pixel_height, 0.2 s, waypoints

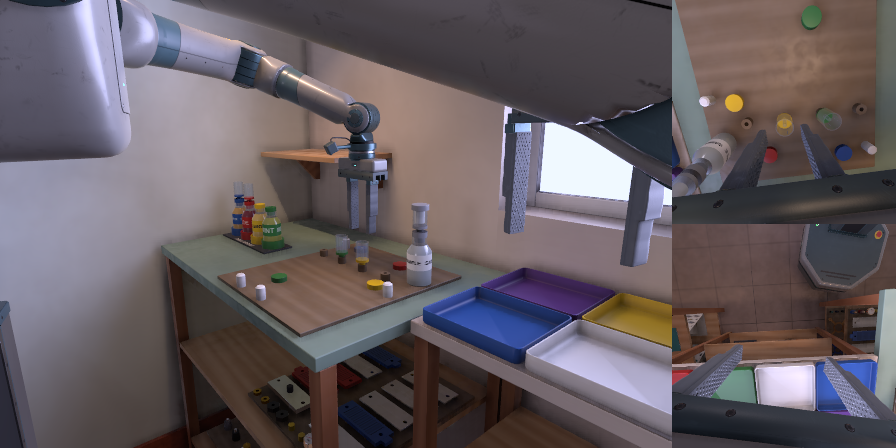R 243 123 440, 0 100 0, -43 0 90, 128. L 58 247 1023, -1 100 0, -61 -1 79, 53. Base. Camera 374, -1 23 97, 100 3 0

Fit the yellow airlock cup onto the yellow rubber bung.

R564234252500500500500 L362227123500499499501 B500500499
